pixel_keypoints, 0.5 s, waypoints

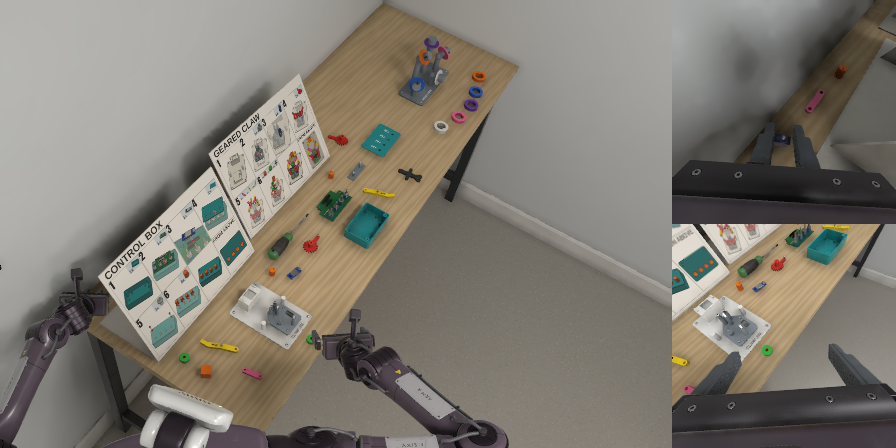R 7 269 1725, -20 -14 97, 98 -4 19, 110. L -626 179 1815, -12 -17 98, 99 5 13, 22. Base. Camera 1674, 13 -60 -79

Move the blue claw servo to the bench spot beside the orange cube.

R512685500476664500527659500 L247624503266604503250604503 B500500500
